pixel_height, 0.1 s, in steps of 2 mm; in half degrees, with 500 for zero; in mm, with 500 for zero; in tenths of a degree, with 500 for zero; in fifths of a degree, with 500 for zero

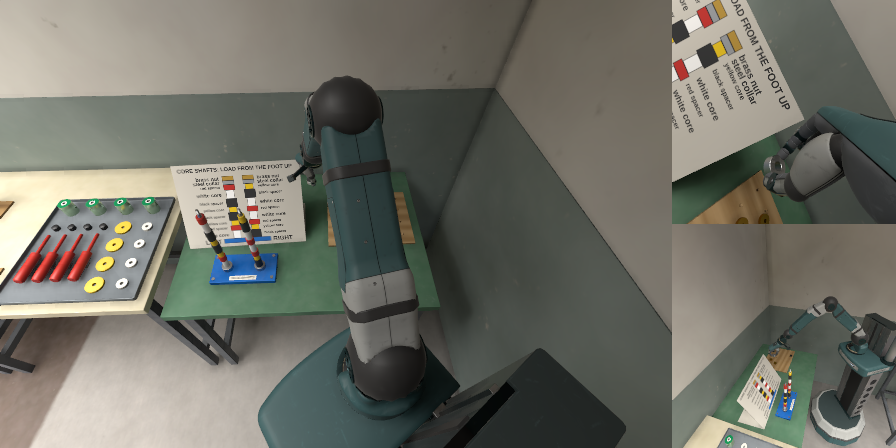R -83 680 725, 16 98 8, -46 0 89, 12, tips 16 27 124, 15 64 125, 7 45 63. Base. Head -36 52. Camera 1645, 0 78 62, 100 0 0

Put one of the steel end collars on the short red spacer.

R301177495499495500488t501512497i502488496m500500501 B500500500
